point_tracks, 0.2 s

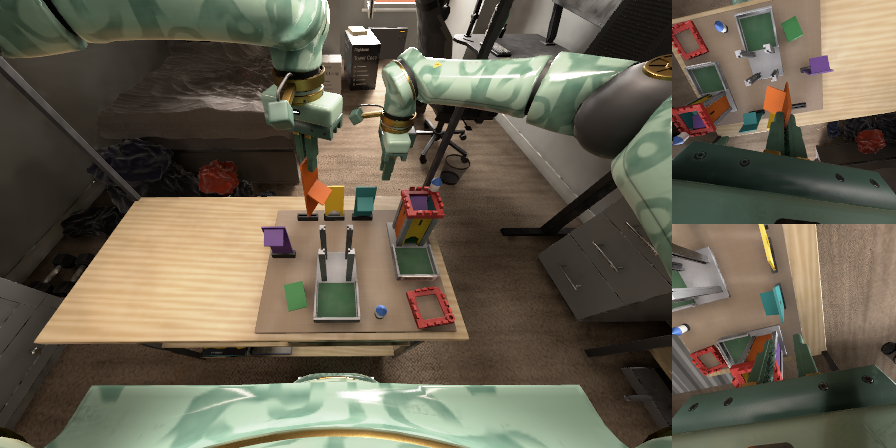R 125 -135 568, 0 58 81, -1 -81 58, 26. L -50 -113 414, 0 59 81, -92 -32 23, 3. Base. Head 0 53. Camera 587, 0 -60 -80
0: (394.5, 125.5, 0.471)
1: (385.6, 176.1, 0.555)
2: (383.2, 163.9, 0.582)
10: (300.1, 93.1, 0.317)
11: (302.4, 160.3, 0.417)
12: (313.6, 163.5, 0.411)
base: (0.000, 0.000, 0.000)
head: (-0.001, 0.924)

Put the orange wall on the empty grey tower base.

0: (394.4, 125.5, 0.471)
1: (385.6, 176.0, 0.555)
2: (383.1, 163.8, 0.582)
10: (308.1, 106.2, 0.292)
11: (308.9, 176.2, 0.389)
12: (320.2, 177.3, 0.387)
head: (0.001, 0.924)
